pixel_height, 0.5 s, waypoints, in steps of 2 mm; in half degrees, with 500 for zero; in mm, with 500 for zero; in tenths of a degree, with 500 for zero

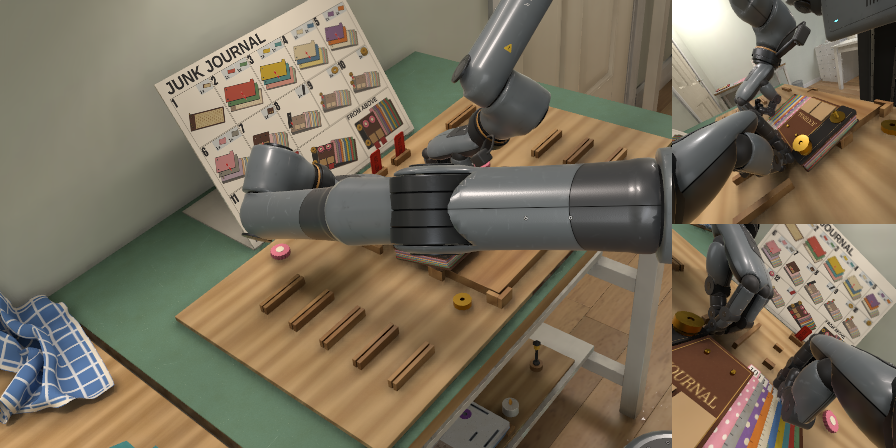R 75 747 1018, -5 100 5, -77 -7 63, 0, tips 24 44 81, 24 48 124, 6 43 75, -13 40 67. L -18 747 927, 34 93 -14, -79 20 -59, 0, tips 16 -55 119, 24 -49 123, 6 -46 121, -13 -42 58. Base. Camera 1581, -9 61 79, 99 14 0

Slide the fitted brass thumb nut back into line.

R449192418t500500500i500498499m500500500r500500501 L395234418500500500500t502501501i500502500m500499501r500501500 B500500500
